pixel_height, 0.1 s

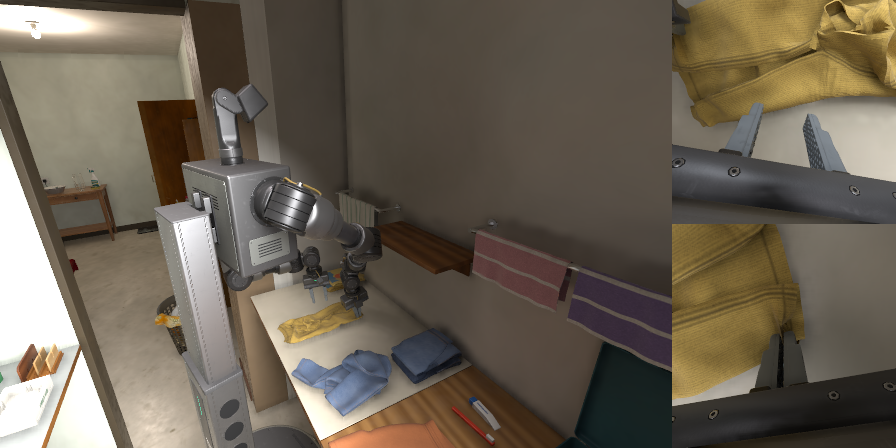R 55 850 1243, 14 96 22, 89 -23 40, 3. L -111 790 1280, 11 99 1, -99 11 -11, 45. Base. Camera 874, -2 33 94, 100 5 0

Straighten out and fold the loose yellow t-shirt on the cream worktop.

R357313023500500500503 L325297078499492502495 B500500500
